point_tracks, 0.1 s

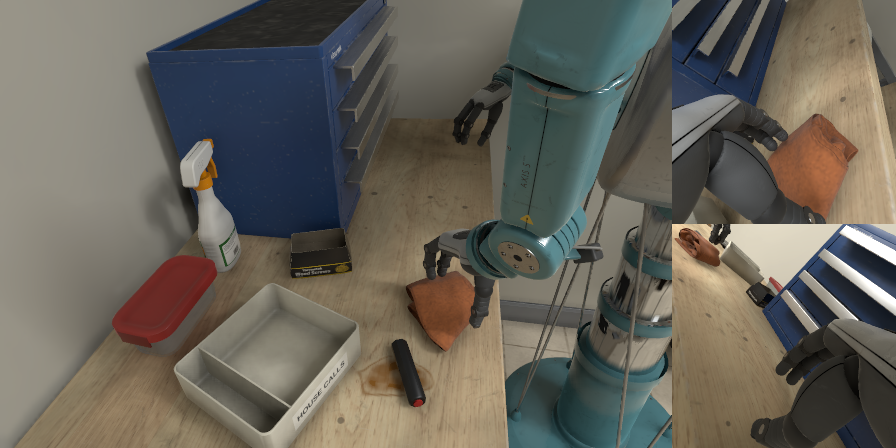R 315 -196 1014, -24 89 38, -81 2 -58, 51, tips 15 14 124, 21 79 125, 4 79 125. L 170 97 620, 0 78 62, 34 58 -74, 82, tips 15 2 124, 22 -95 126, 4 -95 126. Base. Camera 512, -9 -81 -57
0: (491.1, 85.8, 0.969)
1: (480.9, 139.6, 1.035)
2: (461.6, 136.9, 0.994)
3: (0.015, 0.014, 0.124)
4: (0.021, 0.079, 0.125)
5: (0.004, 0.079, 0.125)
10: (471.6, 225.4, 0.546)
11: (475.8, 318.5, 0.583)
12: (436.7, 267.9, 0.658)
13: (0.015, 0.002, 0.124)
14: (0.022, -0.095, 0.126)
15: (0.004, -0.095, 0.126)
base: (0.000, 0.000, 0.000)

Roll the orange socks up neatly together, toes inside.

3: (0.015, 0.013, 0.124)
4: (0.021, 0.079, 0.126)
5: (0.004, 0.080, 0.126)
10: (471.1, 228.0, 0.549)
11: (475.7, 320.8, 0.585)
12: (436.5, 270.3, 0.661)
13: (0.015, 0.001, 0.125)
14: (0.021, -0.095, 0.126)
base: (0.000, 0.000, -0.001)
